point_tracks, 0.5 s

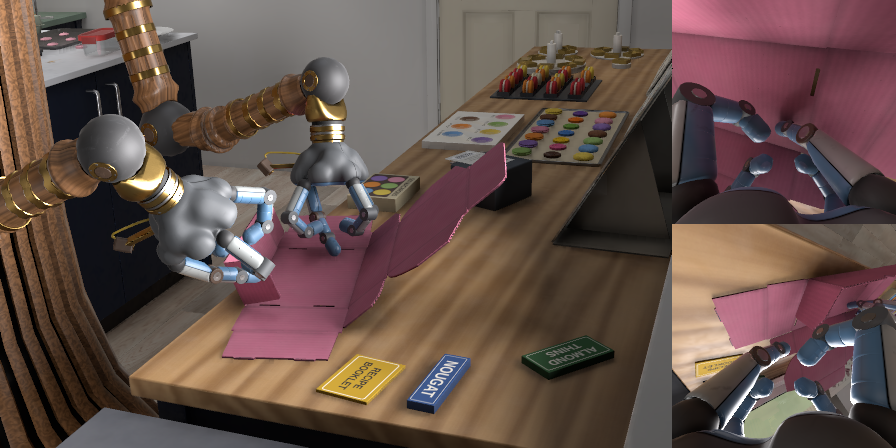R -117 66 1336, 55 56 63, 57 -79 21, 15, tips 0 -1 178, 34 0 132, 0 34 133, -34 0 132. L -5 41 1640, 5 100 6, -66 -1 75, 10, tips 0 -5 175, 35 0 132, 0 -35 132, -34 0 132. Base. Camera 1411, -5 -94 -34
0: (196.0, 222.3, 1.261)
1: (243.7, 280.4, 1.333)
2: (258.4, 260.3, 1.340)
3: (0.000, -0.001, 0.178)
4: (0.034, 0.000, 0.132)
5: (0.000, 0.034, 0.133)
6: (-0.034, 0.000, 0.132)
10: (328.7, 176.6, 1.633)
11: (326.3, 246.7, 1.652)
12: (338.0, 247.2, 1.629)
13: (0.000, -0.005, 0.175)
14: (0.035, 0.000, 0.132)
15: (0.000, -0.035, 0.132)
16: (-0.034, 0.000, 0.132)
base: (0.000, 0.000, 0.000)

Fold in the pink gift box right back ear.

0: (238.6, 247.4, 1.227)
1: (284.2, 292.6, 1.315)
2: (294.7, 269.7, 1.322)
4: (0.034, 0.000, 0.133)
6: (-0.034, 0.000, 0.133)
10: (328.1, 184.2, 1.637)
11: (319.5, 253.4, 1.667)
12: (341.6, 255.3, 1.624)
13: (0.000, 0.022, 0.188)
14: (0.034, 0.000, 0.132)
